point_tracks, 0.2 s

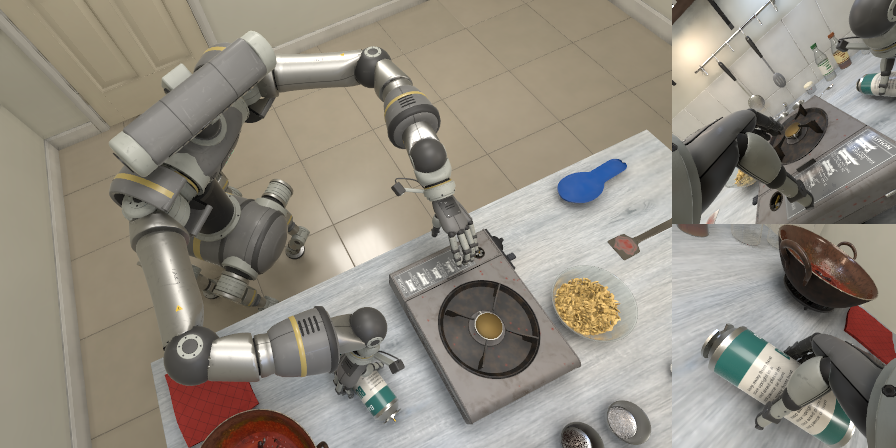R 63 345 855, 39 45 80, -75 67 -1, 81, tips 13 -7 104, 18 86 105, 3 86 105, -10 87 102, -24 86 87. L 242 51 838, 16 73 67, -37 -58 72, 81, tips 13 10 103, 18 -89 104, 3 -89 105, -11 -90 102, -24 -88 86. Camera 957, -11 -45 -88
0: (343.0, 370.6, 0.759)
1: (380.3, 363.4, 0.856)
2: (346.5, 393.8, 0.855)
3: (0.013, -0.007, 0.104)
4: (0.018, 0.086, 0.105)
5: (0.003, 0.086, 0.105)
6: (-0.010, 0.087, 0.102)
7: (-0.024, 0.086, 0.087)
10: (448.3, 204.4, 0.757)
11: (433.4, 232.4, 0.874)
12: (460.3, 261.5, 0.801)
13: (0.013, 0.010, 0.103)
14: (0.018, -0.089, 0.104)
15: (0.003, -0.089, 0.105)
16: (-0.011, -0.090, 0.102)
17: (-0.024, -0.088, 0.086)

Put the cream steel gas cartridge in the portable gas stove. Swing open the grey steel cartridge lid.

0: (343.0, 370.5, 0.759)
1: (380.3, 363.3, 0.856)
2: (346.5, 393.7, 0.855)
6: (-0.011, 0.087, 0.102)
10: (447.4, 213.7, 0.782)
11: (434.2, 238.6, 0.900)
12: (459.2, 268.1, 0.828)
